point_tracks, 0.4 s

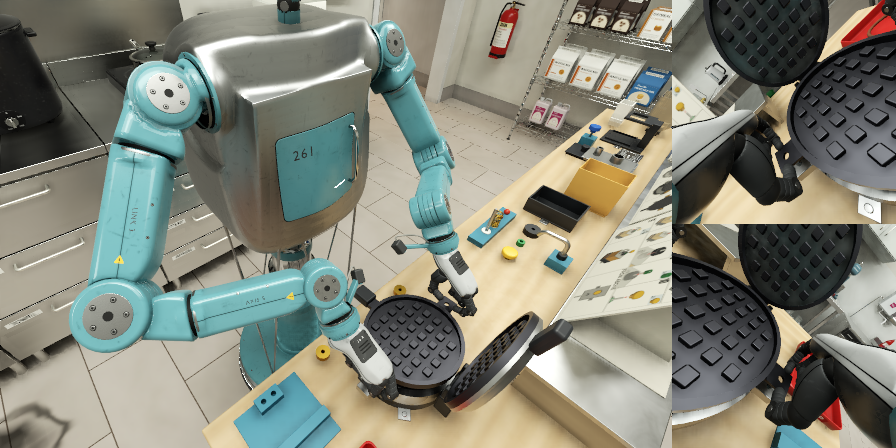R 56 283 602, -2 76 65, 67 49 -55, 14, tips 18 26 106, 18 67 108, 6 45 63. L 240 176 729, -2 75 66, -67 -50 54, 14, tips 17 -26 107, 17 -67 107, 6 -45 63. Base. Camera 1495, 4 -74 -67
0: (372.6, 347.1, 0.524)
1: (359.6, 375.0, 0.612)
2: (373.5, 389.5, 0.593)
3: (0.018, 0.026, 0.106)
4: (0.018, 0.067, 0.108)
5: (0.006, 0.045, 0.063)
10: (461.4, 267.8, 0.650)
11: (439.7, 299.6, 0.739)
12: (453.2, 309.7, 0.720)
13: (0.017, -0.026, 0.107)
14: (0.017, -0.067, 0.107)
15: (0.006, -0.045, 0.063)
base: (0.000, 0.000, 0.000)

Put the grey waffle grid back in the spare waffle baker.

0: (371.8, 347.9, 0.527)
1: (361.8, 378.4, 0.611)
2: (370.0, 386.9, 0.600)
3: (0.019, 0.043, 0.098)
4: (0.020, 0.051, 0.100)
10: (460.5, 269.1, 0.653)
11: (441.5, 302.6, 0.739)
12: (449.4, 308.5, 0.728)
13: (0.020, -0.042, 0.099)
14: (0.019, -0.053, 0.102)
